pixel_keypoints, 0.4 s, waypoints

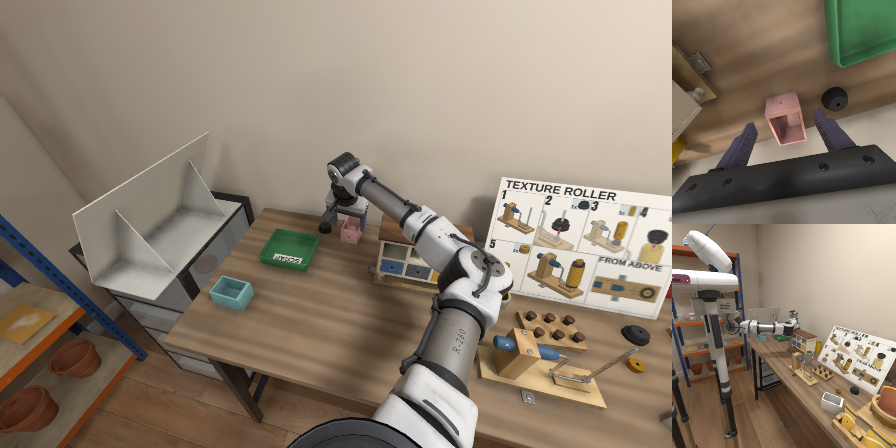R 40 -1 813, 9 58 81, -93 -24 28, 78. Base. Camera 613, 0 -76 -65

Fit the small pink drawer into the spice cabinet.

R511484574528523567499511564 B500500500
